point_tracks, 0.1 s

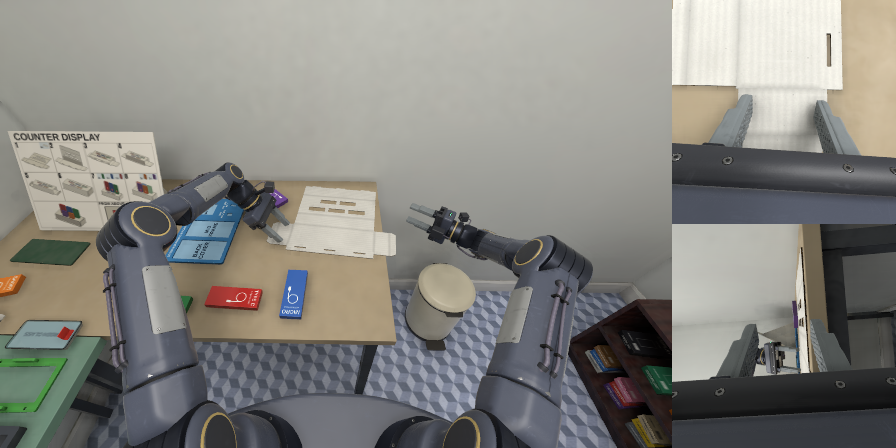R 248 -33 892, -84 -41 37, 0 67 74, 50. L -170 19 864, 56 64 53, -19 72 -66, 59. Base. Head 2 47. Camera 1466, 0 -68 -73
0: (448.1, 228.1, 0.848)
1: (413.8, 205.0, 0.867)
2: (409.4, 220.1, 0.918)
10: (253.3, 203.4, 0.801)
11: (276.6, 238.8, 0.838)
12: (284.7, 220.1, 0.891)
base: (0.000, 0.000, 0.000)
head: (0.030, 0.822)

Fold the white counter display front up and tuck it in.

10: (255.9, 205.9, 0.797)
11: (278.8, 241.7, 0.834)
12: (287.2, 222.7, 0.887)
